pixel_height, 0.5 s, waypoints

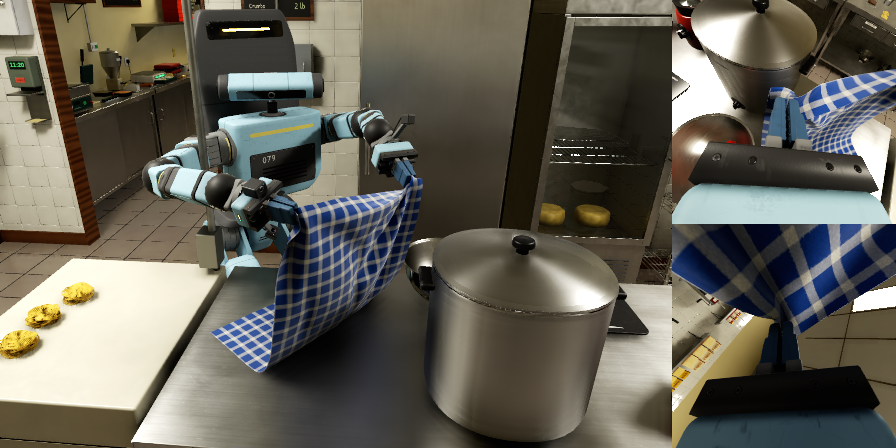R -84 346 836, 82 2 -57, 54 -34 77, 2. L 167 368 1099, 34 41 -85, -93 -1 -38, 3. Camera 757, 0 40 92, 100 0 0

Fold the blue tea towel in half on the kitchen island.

R287240351498494521498 L407201331508497503501
